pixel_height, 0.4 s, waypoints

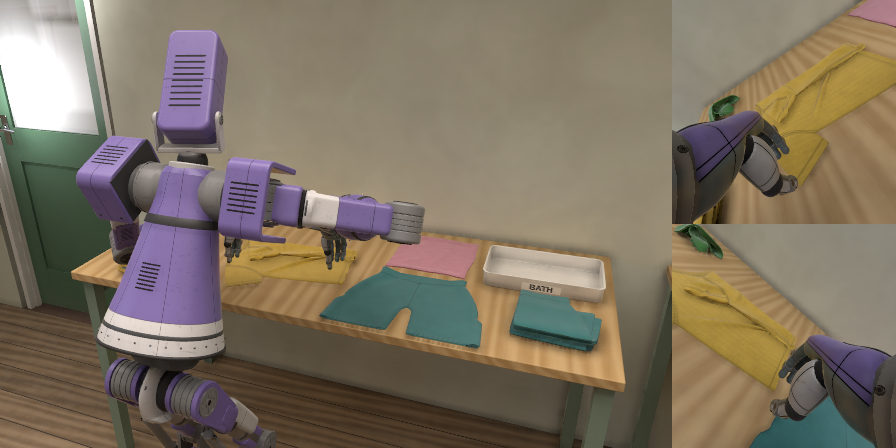R -24 776 1528, 1 100 0, 20 0 98, 34, tips 15 22 124, 21 71 125, 4 71 125, -12 72 121. L -326 776 1571, -3 99 -14, -19 -14 -97, 34, tips 15 -22 124, 21 -71 125, 4 -71 125, -12 -72 122. Base. Camera 879, -1 39 92, 100 1 0

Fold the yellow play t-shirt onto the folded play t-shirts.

R331259090503502500499t500502500i500498499m500499500r500499500 L237255095510482499501t500500500i500500500r500499500 B500500500
